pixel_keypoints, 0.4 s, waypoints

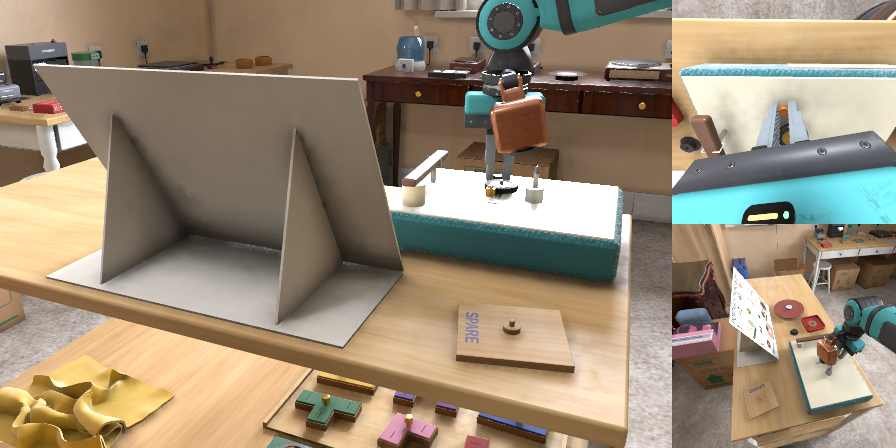R 249 -78 934, 2 93 36, 98 5 -19, 13. Camera 341, -2 -93 -36

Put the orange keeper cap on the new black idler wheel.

R666293494654412493667412496
